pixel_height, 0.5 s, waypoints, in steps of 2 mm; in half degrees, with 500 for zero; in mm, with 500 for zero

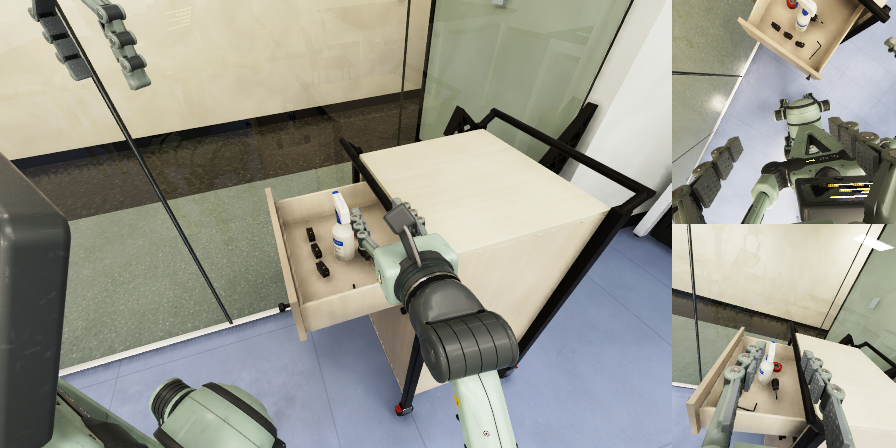R 47 305 361, -20 19 96, 97 -8 21, 54. L -303 108 422, 0 100 0, 88 0 -47, 116. Camera 1404, -4 66 75, 100 6 0

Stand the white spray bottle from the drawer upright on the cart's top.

R370206534500501500500 L110082648500500500500
